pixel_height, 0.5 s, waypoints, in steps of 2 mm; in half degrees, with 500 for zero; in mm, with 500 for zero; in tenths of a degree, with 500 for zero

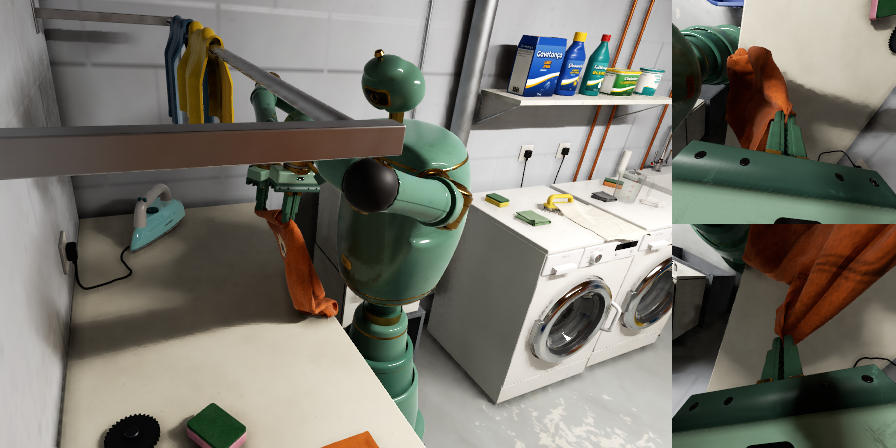R -172 546 1199, -9 100 -4, -42 -7 -91, 3. L -73 459 949, -12 99 -6, -86 -13 -50, 2. Base. Camera 1638, 4 44 90, 100 -9 0

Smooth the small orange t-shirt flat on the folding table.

R246222521499500503498 L265239563494500512498 B500500500
